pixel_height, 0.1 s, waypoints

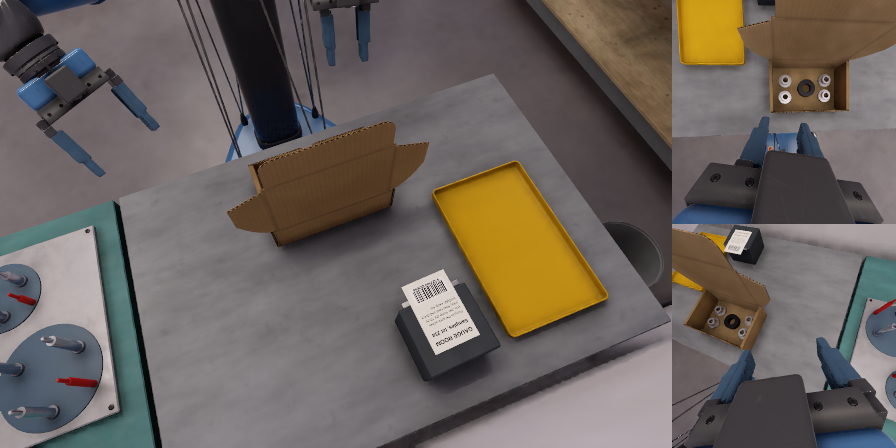R -324 478 345, 49 77 -40, -63 0 -78, 89. L -1 481 512, 5 92 -39, -99 -2 -17, 41. Base. Camera 724, -4 91 41, 100 4 0

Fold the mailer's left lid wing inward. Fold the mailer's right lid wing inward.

R132152243501487501460 L359061241497518501495 B500500500
